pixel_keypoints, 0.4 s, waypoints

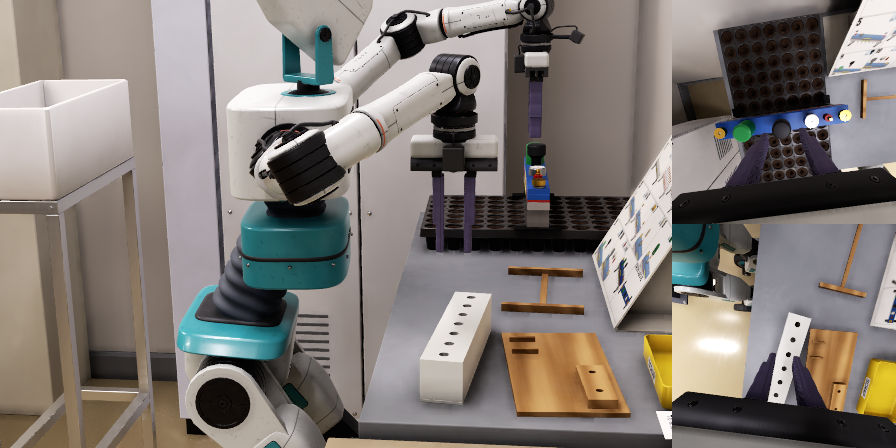R 182 30 1612, 3 97 26, 99 1 -14, 30. L 424 -202 2233, 3 97 25, -15 25 -96, 56. Base. Camera 615, -3 -97 -25

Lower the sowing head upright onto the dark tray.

R616414500600527500632528500 L671251481671341481671333482 B500500500
